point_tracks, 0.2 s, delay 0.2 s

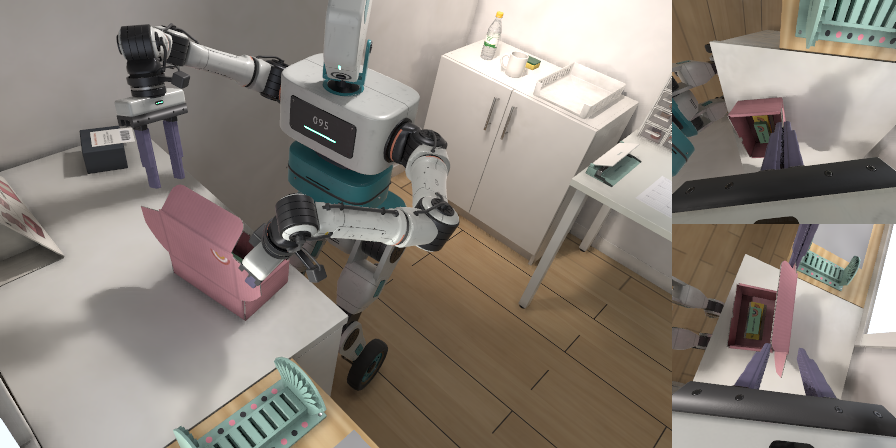R -342 -95 1075, 7 91 41, -56 37 -74, 50. L -160 107 1041, -38 46 80, -55 58 -59, 2. Base. Camera 973, 10 -74 -67
0: (153.5, 117.3, 1.026)
1: (179.2, 170.9, 1.101)
2: (151.5, 181.6, 1.049)
10: (270.7, 252.8, 0.944)
11: (249.6, 281.5, 1.034)
12: (256.8, 274.3, 1.047)
base: (0.000, 0.000, 0.000)

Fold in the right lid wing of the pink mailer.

0: (107.3, 141.4, 1.059)
1: (148.2, 183.5, 1.142)
2: (122.3, 201.2, 1.100)
10: (270.5, 252.9, 0.944)
11: (249.7, 281.2, 1.035)
12: (256.4, 274.5, 1.047)
